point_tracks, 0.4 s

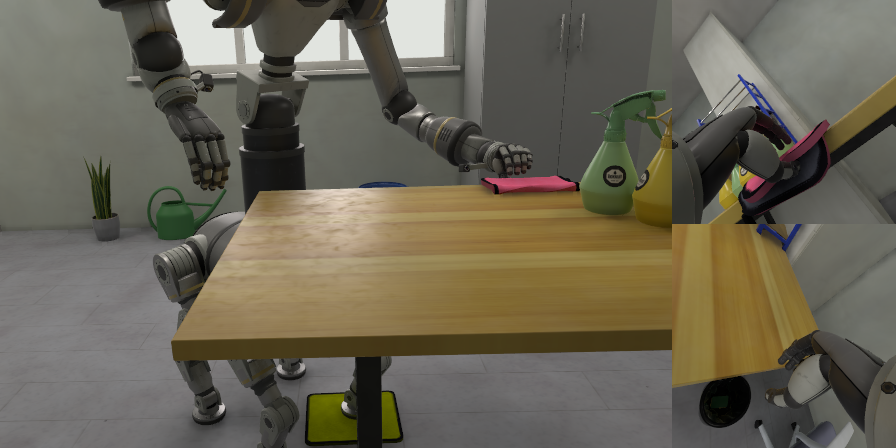R -192 -69 861, -1 94 33, 70 24 -67, 36, tips 13 15 105, 18 64 106, 3 64 105, -11 65 102, -23 66 92. L 358 -96 1173, 0 74 -68, 4 68 74, 24, tips 13 -20 104, 17 -57 105, 4 -57 105, -10 -57 102, -23 -59 92. Camera 1030, -3 -95 -30
0: (201.6, 96.4, 0.821)
1: (197.3, 173.8, 0.880)
2: (217.8, 180.9, 0.842)
3: (0.013, 0.015, 0.105)
4: (0.018, 0.064, 0.106)
5: (0.003, 0.064, 0.105)
6: (-0.011, 0.065, 0.102)
7: (-0.023, 0.066, 0.092)
10: (498.0, 139.0, 1.254)
11: (507.4, 184.0, 1.189)
12: (511.4, 168.2, 1.157)
13: (0.013, -0.020, 0.104)
14: (0.017, -0.057, 0.105)
15: (0.004, -0.057, 0.105)
16: (-0.010, -0.057, 0.102)
17: (-0.023, -0.059, 0.092)

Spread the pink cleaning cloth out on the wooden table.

0: (201.6, 96.4, 0.821)
1: (197.2, 173.8, 0.880)
2: (217.9, 181.0, 0.842)
3: (0.013, 0.014, 0.105)
4: (0.018, 0.063, 0.105)
10: (497.8, 137.8, 1.255)
11: (507.6, 180.8, 1.186)
12: (510.5, 168.9, 1.162)
13: (0.013, -0.025, 0.104)
14: (0.017, -0.050, 0.105)
15: (0.004, -0.050, 0.105)
16: (-0.010, -0.051, 0.102)
17: (-0.023, -0.052, 0.092)
